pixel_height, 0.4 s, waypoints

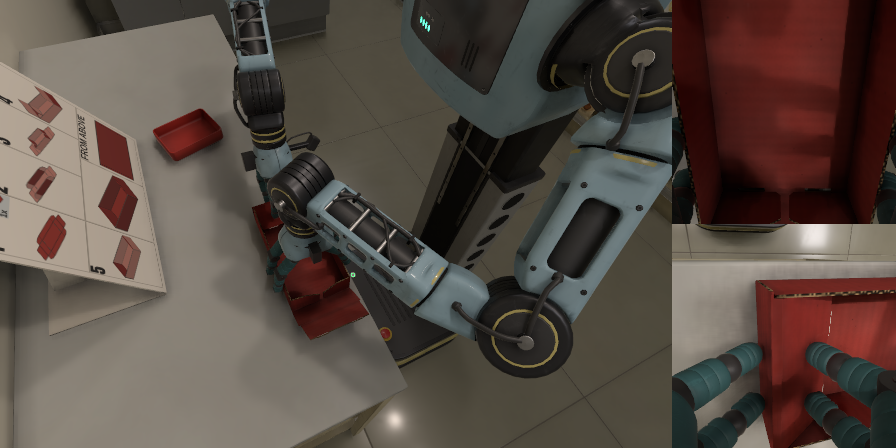R -94 589 442, 7 96 -28, 42 -28 -86, 26, tips 19 -21 131, 19 21 131, -19 21 131, -19 -21 131. L -34 595 309, 0 100 0, 91 0 42, 112, tips 18 68 130, 19 -65 131, -19 -65 131, -19 67 130. Base. Camera 633, 2 83 56, 100 -3 0

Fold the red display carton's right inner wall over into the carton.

R282205034508503524500t500500500i500500500m500500500r500500500 L307265034500500500489t500497501i500504501m500502501r500490503 B500500500
